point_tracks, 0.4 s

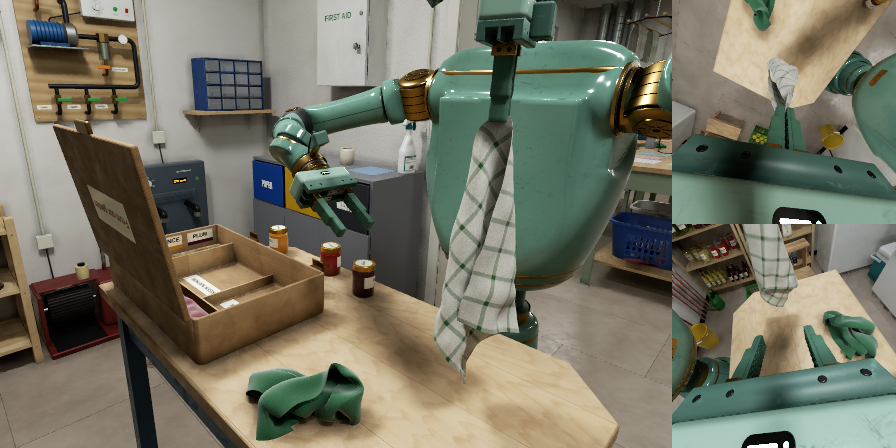R 29 1 732, 54 71 -45, -76 18 -62, 54. L 194 -133 509, -1 95 30, 50 -26 83, 2. Base. Camera 438, 1 -95 -30
0: (315.6, 177.1, 0.787)
1: (367.5, 220.1, 0.755)
2: (335.3, 227.9, 0.709)
10: (511.7, -1.9, 0.473)
11: (500.3, 110.3, 0.518)
12: (496.8, 111.1, 0.500)
base: (0.000, 0.000, 0.000)

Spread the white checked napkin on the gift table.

0: (322.0, 180.3, 0.791)
1: (374.7, 222.1, 0.755)
2: (339.4, 230.0, 0.708)
10: (508.9, 0.7, 0.481)
11: (495.4, 110.9, 0.527)
12: (496.9, 111.7, 0.508)
